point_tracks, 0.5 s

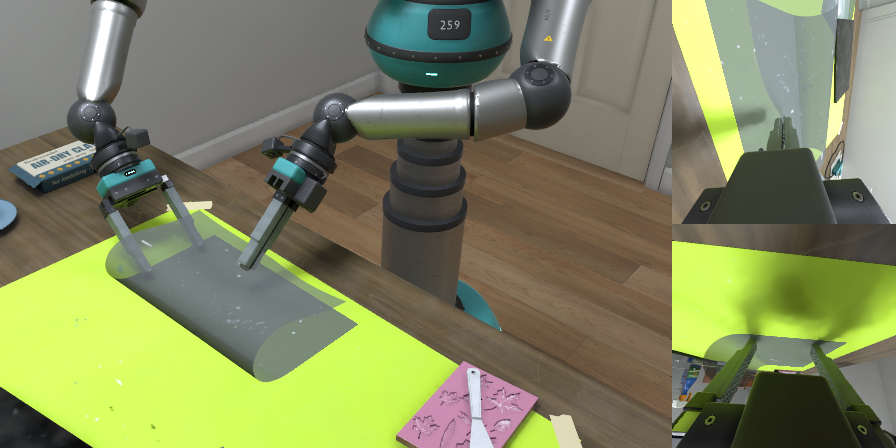R -239 42 1084, 52 85 -6, 70 -39 60, 80. L -117 47 1017, -52 85 -8, -45 -36 -82, 2. Camera 643, 0 -84 -55
0: (128.2, 181.8, 1.091)
1: (140.8, 266.5, 1.054)
2: (198.0, 238.3, 1.113)
10: (295.7, 183.1, 1.027)
11: (244.8, 255.2, 1.008)
12: (253.5, 260.3, 1.026)

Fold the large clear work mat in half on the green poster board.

0: (128.5, 186.1, 1.096)
1: (138.8, 271.1, 1.059)
2: (196.0, 244.4, 1.120)
10: (285.9, 203.0, 1.030)
11: (239.0, 277.7, 1.019)
12: (247.6, 281.2, 1.035)
